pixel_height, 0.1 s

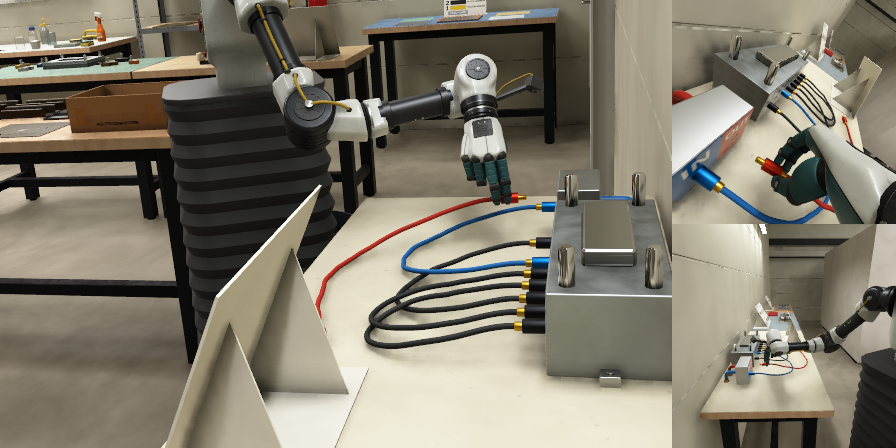R 254 433 1502, 12 99 -2, -16 0 -99, 12, tips 15 32 125, 24 60 126, 6 57 126, -10 43 56, -22 42 51. Base. Camera 521, -3 29 96, 100 9 0

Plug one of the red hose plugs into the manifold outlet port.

R506203077500507500489t502523492i498489496m499489494r500500500l500500500 B500500500
